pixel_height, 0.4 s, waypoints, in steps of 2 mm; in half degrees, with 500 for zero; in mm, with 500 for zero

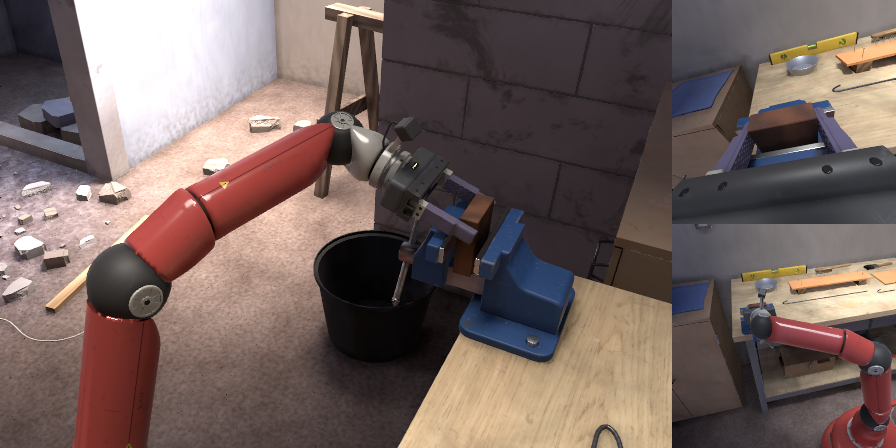R 193 498 747, 84 31 -45, -47 0 -88, 71. Camera 1518, 0 56 83, 100 -1 0

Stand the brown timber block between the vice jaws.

R475222506500500500490
